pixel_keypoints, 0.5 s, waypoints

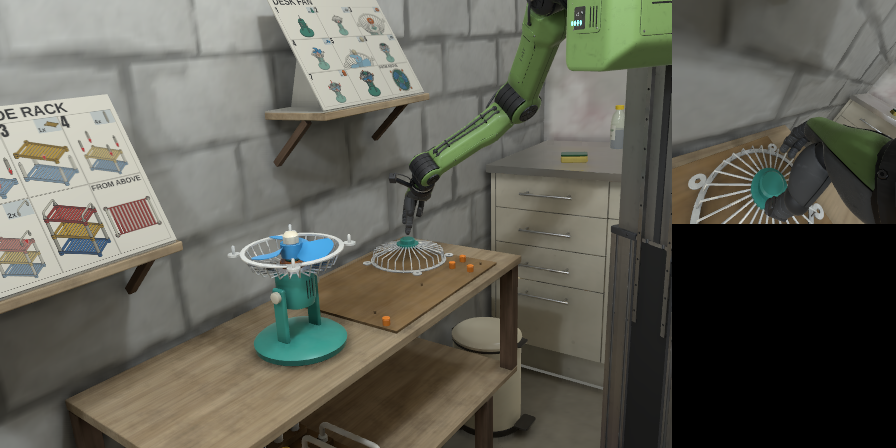R 206 3 1746, -12 93 34, 11 -33 94, 66, tips 15 6 124, 24 87 125, 7 87 125, -10 40 66. Base. Camera 613, -7 -96 -27

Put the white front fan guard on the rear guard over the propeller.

R576460510570526508570514504t500500500i500500500m500500500r500500500 B500500500
